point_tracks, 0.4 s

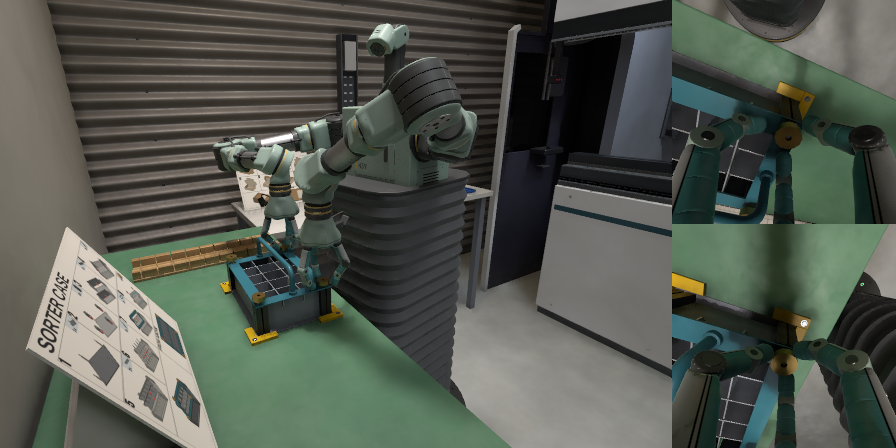R -145 62 1033, 3 95 31, 95 -12 27, 27, tips 0 -21 145, 20 8 145, -18 14 146. L -34 125 832, 2 95 32, 99 3 -16, 43, tips 0 30 146, 25 -14 147, -25 -15 146. Base. Camera 472, -3 -95 -32
0: (280.4, 204.0, 0.996)
1: (275.4, 246.2, 1.026)
2: (291.9, 243.9, 1.039)
3: (0.000, -0.021, 0.145)
4: (0.020, 0.008, 0.145)
5: (-0.018, 0.014, 0.146)
10: (318.0, 228.1, 0.794)
11: (333.5, 278.5, 0.827)
12: (306.6, 277.0, 0.837)
13: (0.000, 0.030, 0.146)
14: (0.025, -0.014, 0.147)
15: (-0.025, -0.015, 0.146)
base: (0.000, 0.000, 0.000)

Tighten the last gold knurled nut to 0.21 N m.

0: (280.4, 204.0, 0.995)
1: (272.6, 246.6, 1.024)
2: (294.5, 243.6, 1.041)
3: (0.000, -0.029, 0.147)
4: (0.026, 0.015, 0.146)
5: (-0.025, 0.015, 0.147)
10: (318.0, 228.1, 0.794)
11: (333.4, 278.4, 0.827)
12: (306.6, 276.9, 0.837)
13: (0.000, 0.029, 0.146)
